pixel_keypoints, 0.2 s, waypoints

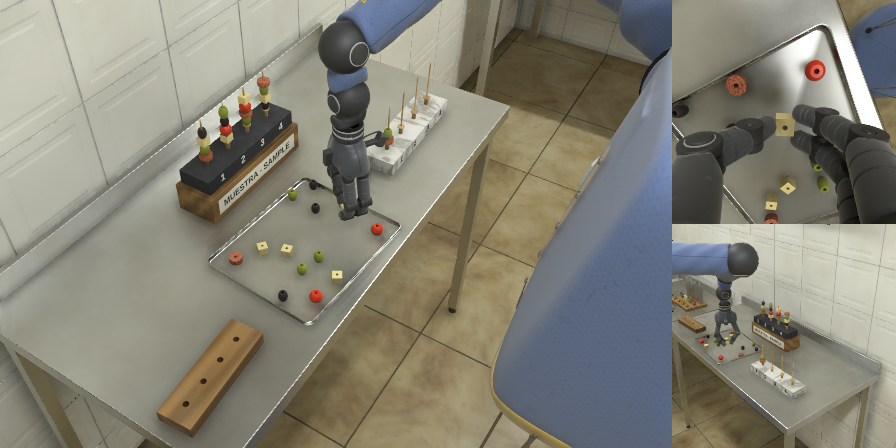R 21 -42 1443, -1 71 71, 41 65 -64, 14, tips 0 -19 177, 15 18 178, -15 18 178. Base. Camera 1070, 0 -71 -71

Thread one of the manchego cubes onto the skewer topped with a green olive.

R519367509515431505520440512t500504498i500496499m500497499 B500500500
